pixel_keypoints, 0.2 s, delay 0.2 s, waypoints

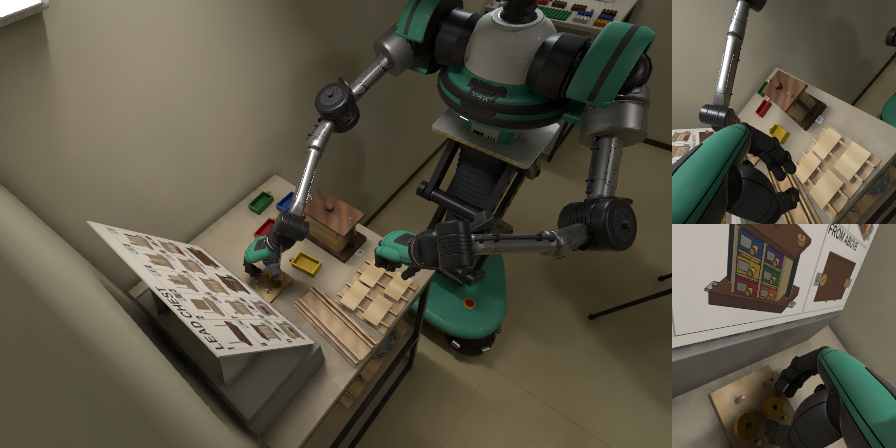R -188 132 991, 9 63 78, -98 -7 17, 33, tips 15 23 124, 23 71 125, 6 71 125, -10 40 66, -21 39 59. L 131 93 752, 2 67 74, 58 60 -55, 13, tips 15 -33 124, 24 -61 125, 7 -61 125, -10 -40 66, -21 -39 60. Base. Camera 1672, -9 -62 -78

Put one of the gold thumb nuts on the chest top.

R419537510439576510423574509t501500500i500500500m500499500r500500500l500500499 L570509498569575497556556501t500500500i501499500m500500500r500500500l500500500 B500500500
